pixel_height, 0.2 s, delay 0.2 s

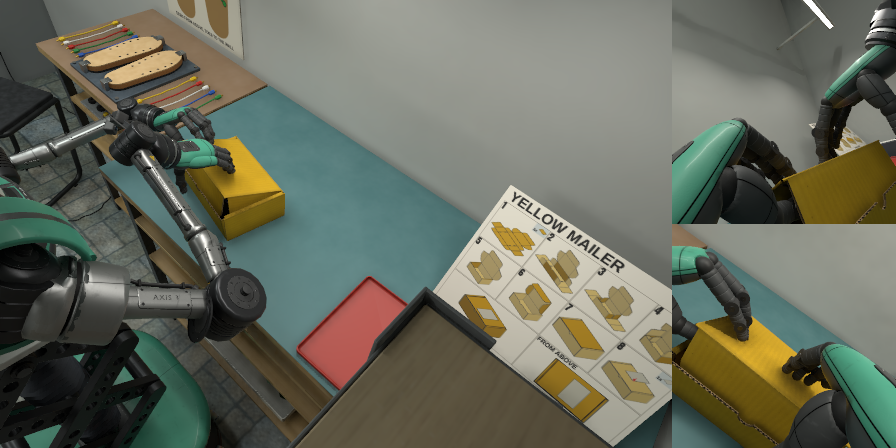R -229 702 703, 6 99 14, 71 -14 69, 88, tips 15 -5 124, 21 98 126, 4 99 125, -12 100 122, -28 99 105. L -249 704 804, 74 44 -50, -53 84 -4, 14, tips 17 -25 124, 21 -54 126, 4 -54 127, -12 -54 120, -27 -52 109. Base. Camera 826, 7 76 64, 100 -10 0

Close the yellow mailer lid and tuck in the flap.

R201177121500499500499t500500500i500500500m500500500r500500500 L192131133500500500517t499502501i500488499m500487498r500488501l500484500 B500500500
